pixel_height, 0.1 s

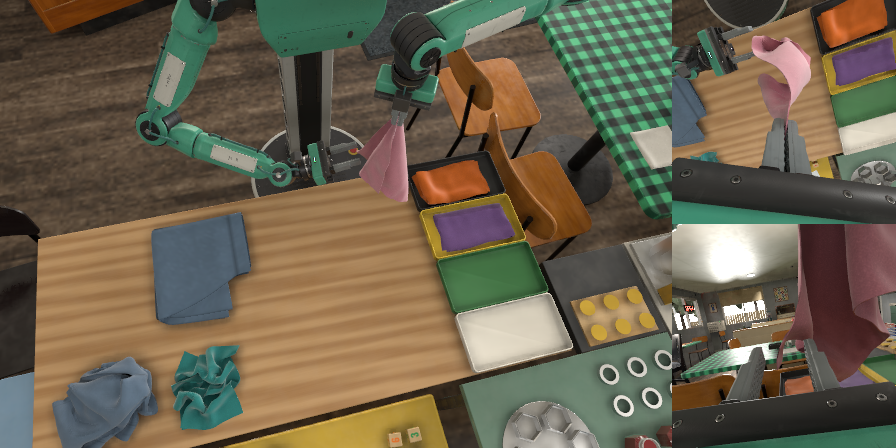R 85 1060 687, 95 -26 17, 17 0 -98, 42. L 157 781 595, 0 100 0, 96 0 -27, 2. Base. Camera 1293, 3 91 41, 100 -3 0

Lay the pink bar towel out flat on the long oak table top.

R353153233 L397117513500500500501 B500500500
